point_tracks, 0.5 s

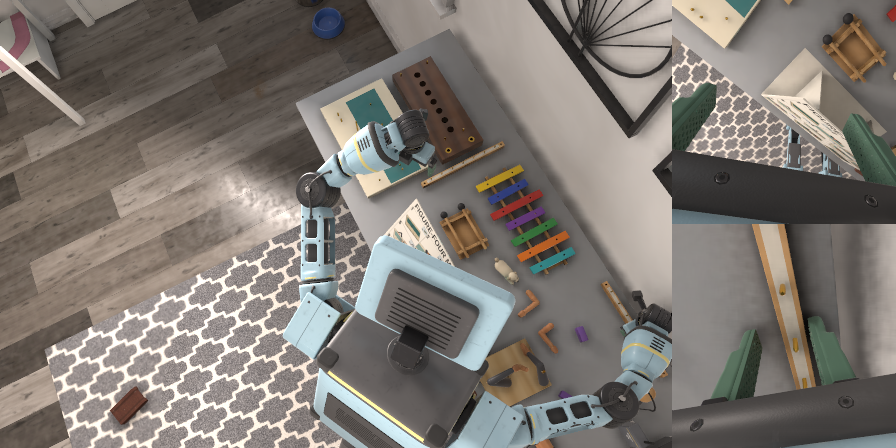R 922 327 1790, 12 30 95, 90 -44 2, 42. L 217 -177 1630, 13 29 95, 81 52 -27, 110. Base. Camera 1926, -12 -30 -95
0: (645.6, 322.9, 1.677)
1: (622.0, 332.4, 1.790)
2: (639.4, 323.6, 1.791)
10: (411.6, 142.5, 1.516)
11: (431.2, 171.8, 1.612)
12: (392.4, 149.5, 1.647)
base: (0.000, 0.000, 0.000)

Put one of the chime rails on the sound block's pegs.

0: (645.6, 322.8, 1.677)
1: (626.5, 330.0, 1.790)
2: (634.9, 325.8, 1.790)
10: (411.6, 142.5, 1.516)
11: (431.2, 171.8, 1.613)
12: (392.4, 149.5, 1.648)
